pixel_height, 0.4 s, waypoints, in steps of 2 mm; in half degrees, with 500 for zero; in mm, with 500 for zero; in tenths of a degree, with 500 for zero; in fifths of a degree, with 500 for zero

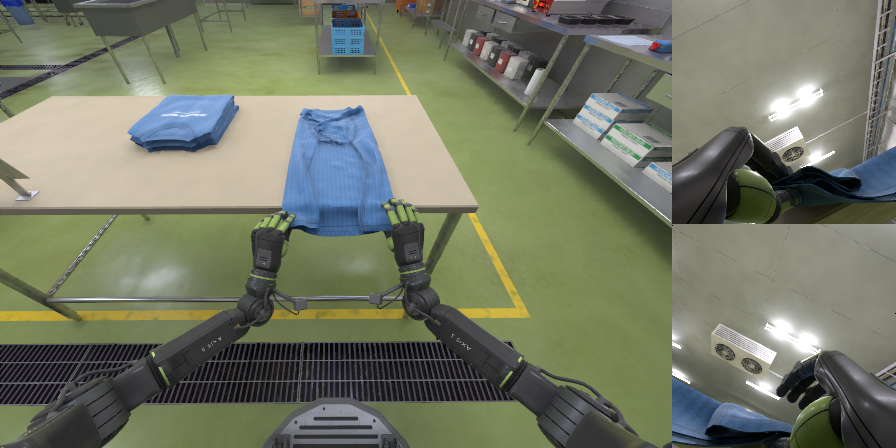R 124 450 452, -26 6 96, -2 -100 6, 41, tips 15 19 124, 21 74 125, 4 76 125, -13 74 122, -28 76 109. L -117 461 443, 26 6 96, -1 100 -6, 0, tips 16 -38 126, 23 -53 127, 4 -53 127, -12 -47 122, -28 -49 109. Base. Head 0 47. Camera 1262, 0 73 68, 100 0 0

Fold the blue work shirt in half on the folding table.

R385213406500500500501t500500501i500501501m500500500r500502500l500502500 L288219401500500500501t503464482i496522490m501512493r500499500l500499500 B500500500
